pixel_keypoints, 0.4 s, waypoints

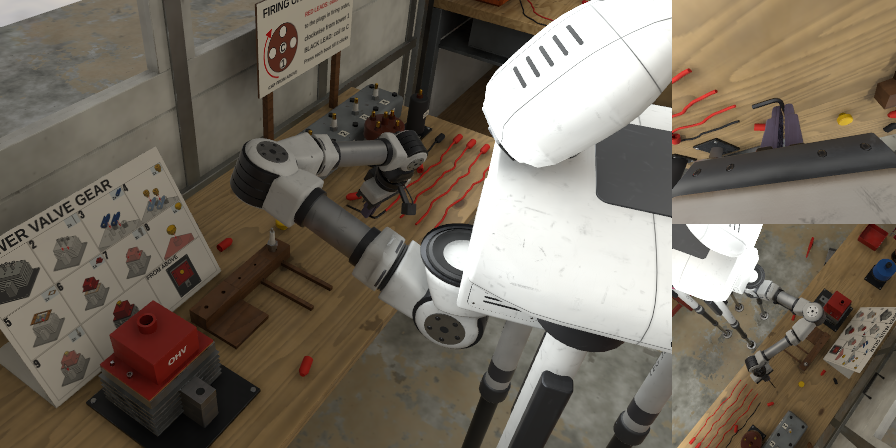R 74 -31 1403, -31 52 80, -73 41 -55, 5. Base. Camera 957, 5 -76 -64

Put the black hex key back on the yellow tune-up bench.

R569462553556482558549485565 B500500500
